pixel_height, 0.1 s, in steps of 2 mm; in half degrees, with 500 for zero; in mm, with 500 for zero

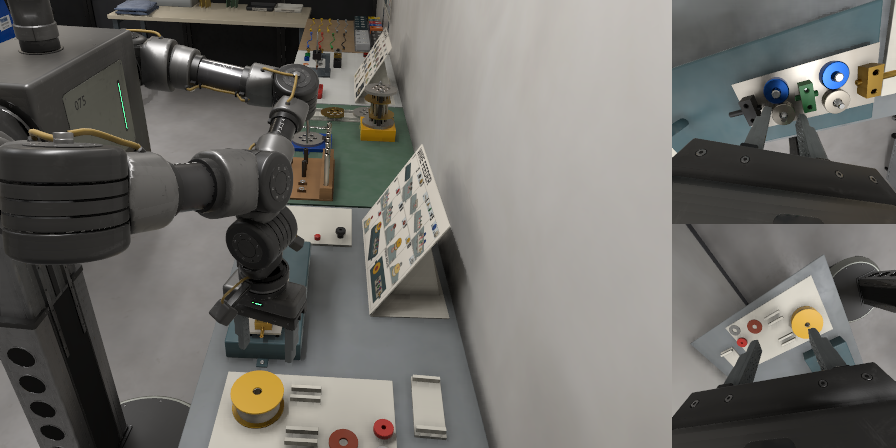R -81 593 563, 0 100 0, -95 0 32, 66. L -137 762 914, 0 100 0, -49 0 -87, 35. Camera 1705, 2 54 84, 100 -4 0

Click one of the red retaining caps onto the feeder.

R266345556500500500500 L261274483500500500500
